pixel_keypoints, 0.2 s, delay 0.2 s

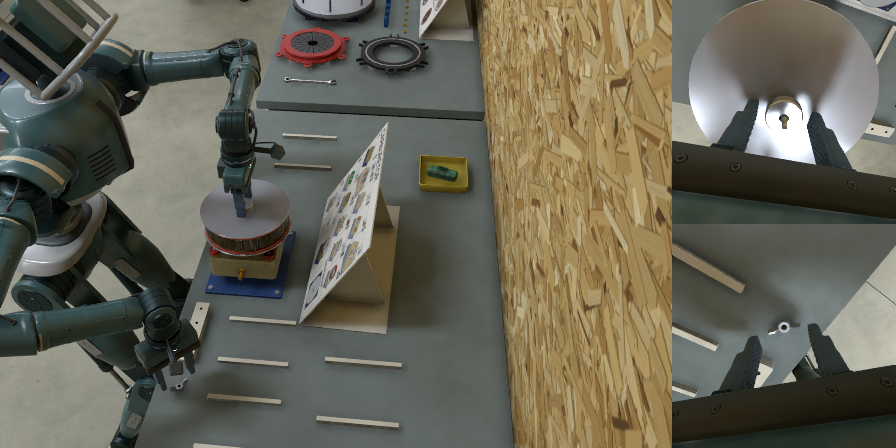R -319 302 1368, 1 73 69, -79 43 -44, 52. L -204 -48 1526, 1 73 68, -10 68 -73, 55. Base. Camera 2019, -1 -73 -68

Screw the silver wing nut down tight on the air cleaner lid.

R330669500356710500324738500 L402397495 B500500500
